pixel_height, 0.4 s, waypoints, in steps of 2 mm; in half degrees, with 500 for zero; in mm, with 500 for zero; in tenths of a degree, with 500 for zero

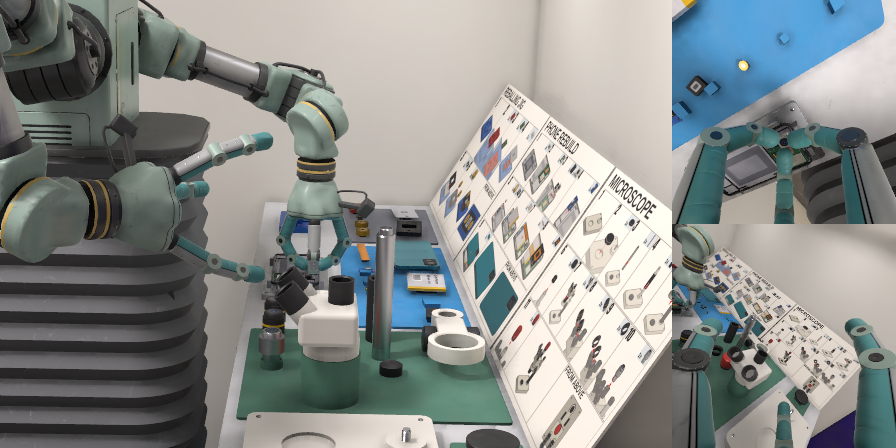R -100 284 1179, 80 7 59, 59 -3 -80, 142, tips 0 -82 147, 71 41 147, -71 41 147. L -20 512 1680, 0 100 0, 1 0 -100, 12, tips 0 13 132, 13 -7 132, -13 -7 133. Base. Camera 1313, 1 25 97, 100 -3 0

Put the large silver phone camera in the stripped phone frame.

R235201514500500500500 L309274396500499500488t500495497i491504494m510504493
